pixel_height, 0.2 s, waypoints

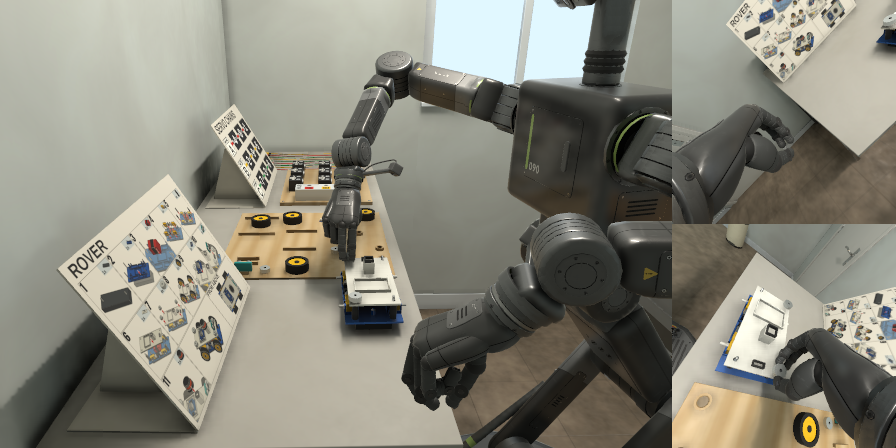R 28 466 986, 0 100 0, -19 0 -98, 16, tips 14 31 124, 24 62 125, 6 61 125, -10 42 57, -22 41 51. L 123 400 460, 0 100 0, 97 0 -23, 5, tips 15 -37 124, 24 -56 125, 6 -57 125, -10 -40 66, -22 -39 60. Base. Camera 551, 0 38 93, 100 0 0

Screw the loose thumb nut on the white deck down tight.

R350252084500542499486t505514496i499493498m500493497r500501499l500501500 L442395151500500500501t500501500i500500500m500501500r500500500l500500500 B500500500
